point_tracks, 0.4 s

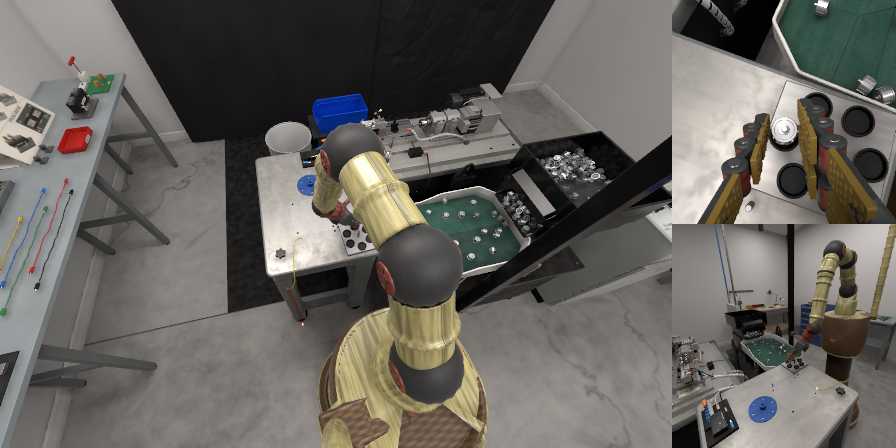R 81 -17 1137, 44 17 88, 60 68 -42, 26. Base. Camera 1036, 0 -53 -85
0: (342.6, 213.2, 1.031)
1: (350.9, 215.2, 1.147)
2: (357.9, 222.6, 1.128)
base: (0.000, 0.000, 0.000)

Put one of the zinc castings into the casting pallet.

0: (342.6, 216.2, 1.048)
1: (349.4, 216.6, 1.168)
2: (358.6, 226.4, 1.142)
